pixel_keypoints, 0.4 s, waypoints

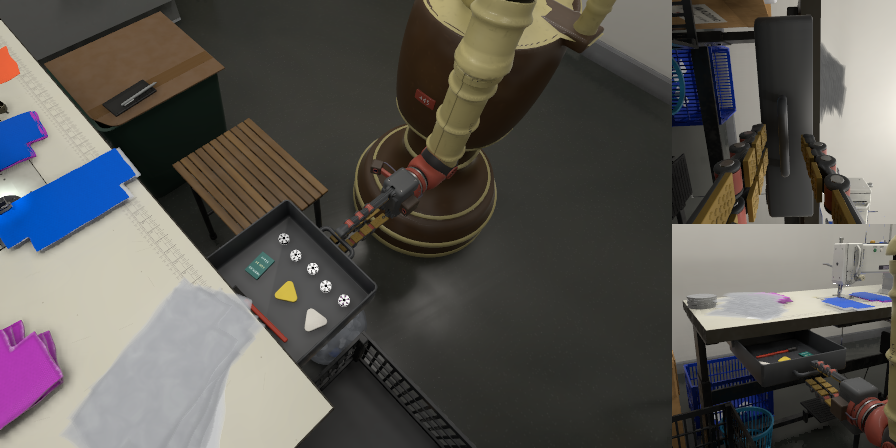R 18 20 784, -75 57 -34, 3 -48 -88, 35. Camera 717, 4 -48 -87

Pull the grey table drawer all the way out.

R556457504512517508515495501
